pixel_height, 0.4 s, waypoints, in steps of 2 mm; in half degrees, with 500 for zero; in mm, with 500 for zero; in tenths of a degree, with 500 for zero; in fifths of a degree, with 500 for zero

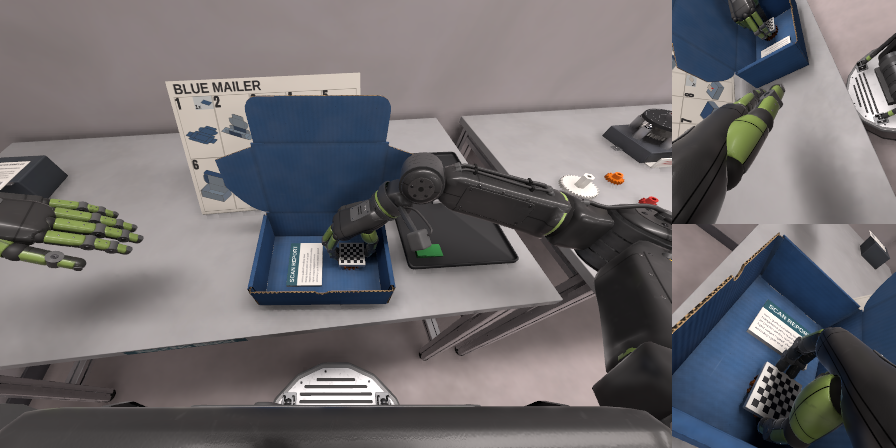R 31 456 278, 0 100 0, -100 0 -1, 51, tips 15 10 124, 23 76 125, 6 76 125, -10 43 56, -22 42 51. L -415 326 175, -13 99 -5, -93 -14 -34, 29, tips 55 -104 74, 27 -143 97, 4 -153 102, -17 -145 98, -40 -122 85. Base. Head 0 52. Camera 1310, 0 79 61, 100 0 0

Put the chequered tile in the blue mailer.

R348251426500500500485t500515499i500493499m500493498r500500500l501499501 Li500500500m499501501r500500500 B500500500
